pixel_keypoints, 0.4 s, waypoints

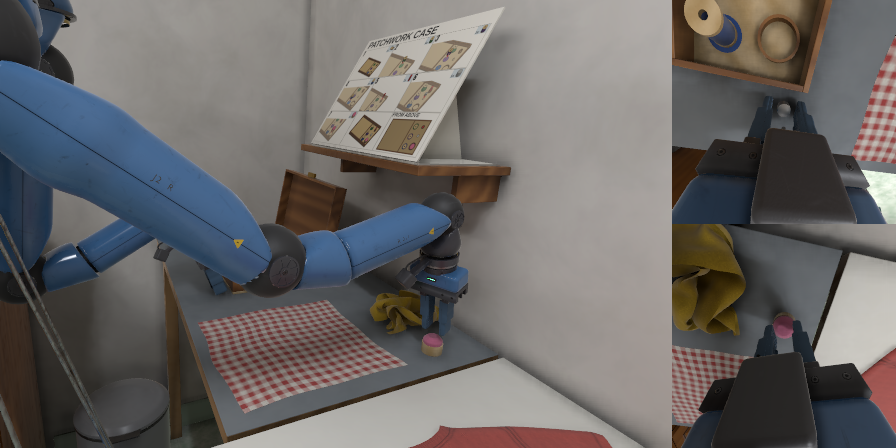R 192 190 784, 5 93 37, 75 21 -63, 25. L -287 148 991, 24 89 39, 48 24 -84, 32. Base. Camera 420, 6 -97 -24

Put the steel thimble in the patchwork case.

R601563499588640500609653500 L363525500382591514381587486 B500500500
